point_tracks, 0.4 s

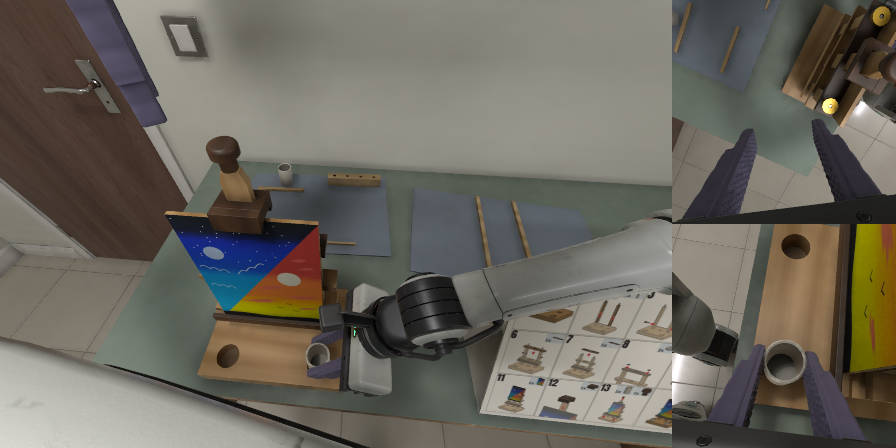R -30 224 466, -50 52 69, 9 -76 64, 39. L -209 -138 303, 0 64 77, 49 67 -56, 57. Base. Head 15 50. Camera 1364, 0 -64 -77
0: (356.5, 339.3, 0.382)
1: (315.1, 375.2, 0.447)
2: (319.7, 337.8, 0.484)
10: (61.5, -57.1, 0.211)
11: (148.9, 113.5, 0.281)
12: (141.4, 84.5, 0.325)
base: (0.000, 0.000, 0.000)
head: (0.262, 0.871)

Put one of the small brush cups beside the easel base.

0: (355.6, 341.0, 0.387)
1: (316.4, 363.5, 0.464)
2: (318.0, 350.6, 0.477)
10: (61.4, -57.1, 0.211)
11: (148.8, 113.5, 0.281)
12: (141.4, 84.5, 0.325)
